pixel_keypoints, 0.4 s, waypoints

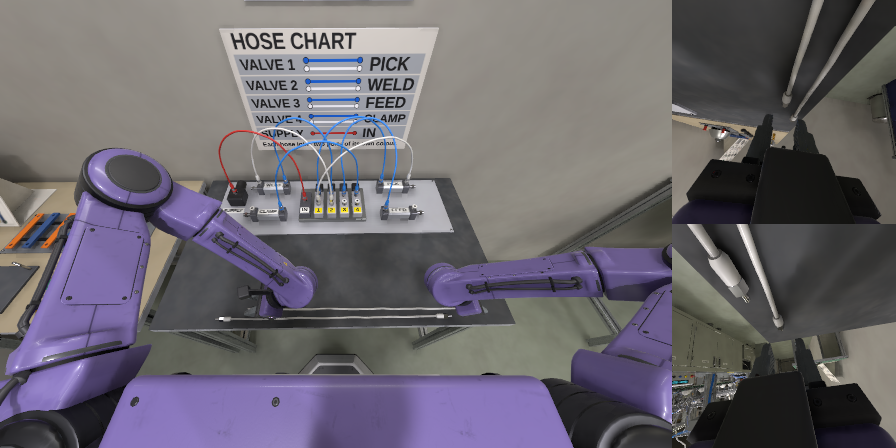R 392 218 619, 71 41 58, -1 -81 58, 32. L -229 224 617, -70 41 58, 0 81 -58, 32. Base. Head 0 54. Camera 684, 0 -58 -81

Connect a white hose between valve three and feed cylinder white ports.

R621604514641632513634604512 L441605519415632519418607510 B500500500 E499500
